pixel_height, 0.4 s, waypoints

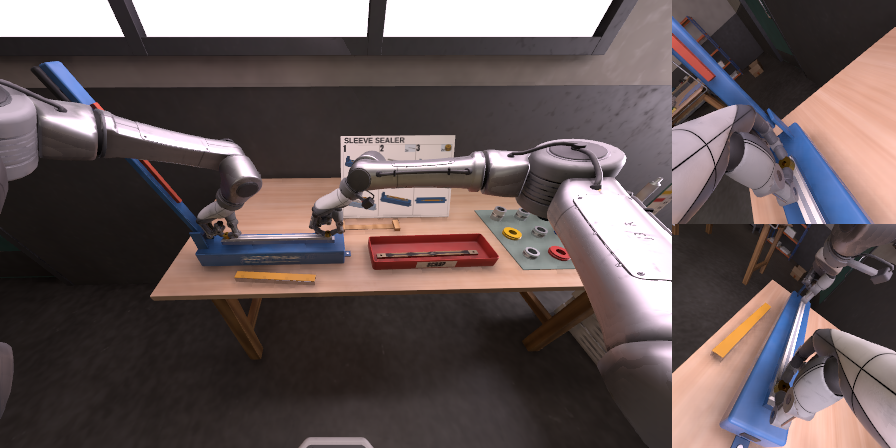R -23 457 494, 2 100 0, -100 2 5, 3, tips 17 37 122, 19 66 123, 7 47 70, -11 45 62. L -324 457 481, 0 100 0, 100 0 -5, 3, tips 17 -36 122, 19 -65 123, 7 -47 69, -11 -45 62. Base. Head 0 40. Camera 547, 0 65 76, 100 0 0

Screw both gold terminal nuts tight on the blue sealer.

R327233090501570502497t501515494i502484492m500501498r500501499 L225235092500569500497t502484495i502514493m500499499r500498499 B500500500
